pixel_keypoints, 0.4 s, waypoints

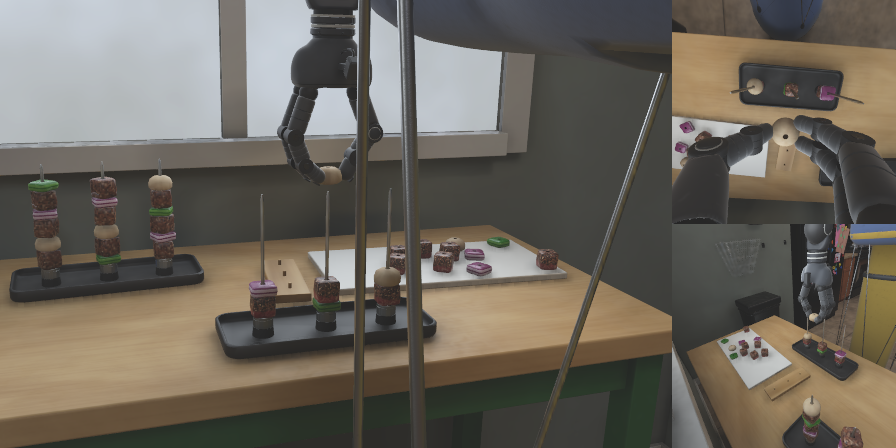R -9 -79 1007, -2 96 27, -95 6 -31, 26, tips 0 -25 176, 15 22 177, -15 26 178. Camera 414, 2 -97 -26

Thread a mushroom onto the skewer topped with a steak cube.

R492276474501409471479411476t500507498i500498499m500493498
